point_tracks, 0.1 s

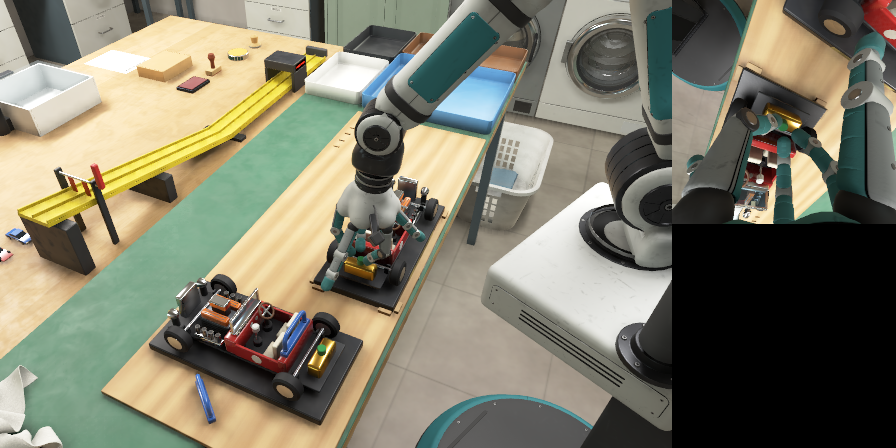R 45 50 917, -9 77 64, -62 -54 57, 19, tips 0 -17 147, 106 -34 136, 11 14 146, -10 14 147, -110 -36 132. Base. Camera 730, 0 -76 -65
0: (369.5, 197.0, 0.840)
1: (367.8, 257.6, 0.905)
2: (353.5, 244.8, 0.928)
3: (0.000, -0.017, 0.147)
4: (0.106, -0.034, 0.136)
5: (0.011, 0.014, 0.146)
6: (-0.010, 0.014, 0.147)
7: (-0.110, -0.036, 0.132)
base: (0.000, 0.000, 0.000)

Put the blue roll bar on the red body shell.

0: (369.6, 190.0, 0.829)
1: (370.7, 254.2, 0.891)
2: (350.9, 236.6, 0.921)
3: (0.000, -0.026, 0.147)
4: (0.109, -0.036, 0.132)
5: (0.016, 0.021, 0.147)
6: (-0.015, 0.021, 0.147)
7: (-0.114, -0.037, 0.128)
